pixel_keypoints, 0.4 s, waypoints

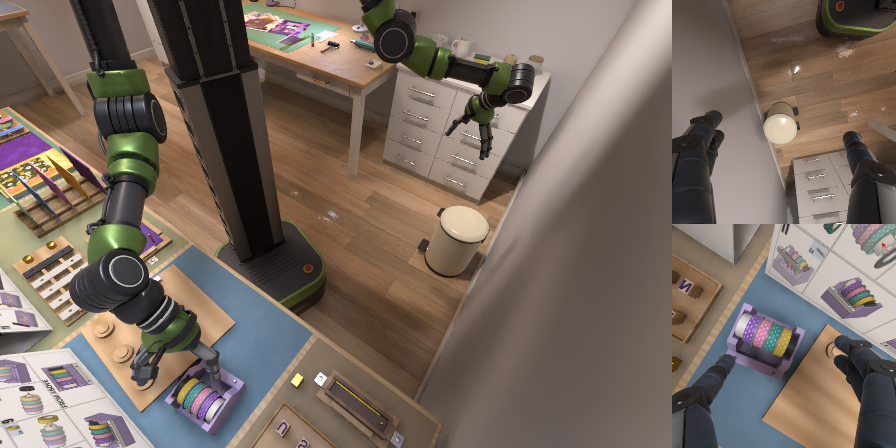R -291 279 581, -13 85 51, -99 -8 -13, 109, tips 0 -64 145, 12 62 147, -12 63 147. L 428 -267 1024, -3 65 76, -59 -63 51, 126, tips 0 75 145, 12 -74 147, -12 -74 147. Base. Camera 761, 3 -65 -76

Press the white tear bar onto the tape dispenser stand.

R333621570370677589293711487t500500500i500500500m500500500 L642327500611362500647395500 B500500500
